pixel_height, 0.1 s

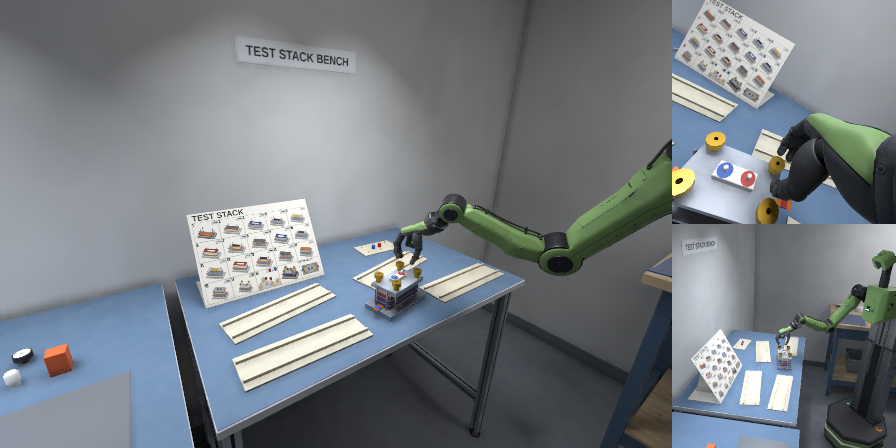R 227 420 896, -14 99 -3, -59 -6 81, 36, tips 14 21 124, 24 72 125, 6 72 125, -10 40 66. Base. Camera 559, 0 32 95, 100 -1 0

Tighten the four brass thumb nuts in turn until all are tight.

R409259138514474487501t500499500i501500500m499500500r500500499
